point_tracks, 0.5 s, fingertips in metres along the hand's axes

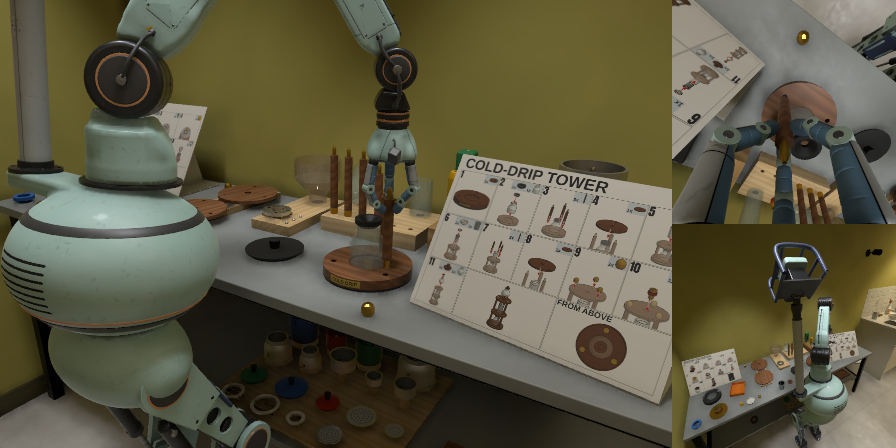R 102 -35 995, 0 94 33, -84 -18 51, 14, tips 0 -15 146, 14 8 145, -13 7 146. Base. Camera 473, 0 -94 -34
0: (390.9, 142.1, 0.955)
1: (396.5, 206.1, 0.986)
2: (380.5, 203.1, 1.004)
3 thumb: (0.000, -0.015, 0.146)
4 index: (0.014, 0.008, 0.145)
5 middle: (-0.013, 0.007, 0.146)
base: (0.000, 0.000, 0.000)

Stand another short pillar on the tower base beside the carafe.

0: (390.6, 144.7, 0.958)
1: (393.0, 207.8, 0.992)
2: (383.5, 206.0, 1.003)
3 thumb: (0.000, -0.004, 0.141)
4 index: (0.001, -0.002, 0.137)
5 middle: (0.000, -0.001, 0.139)
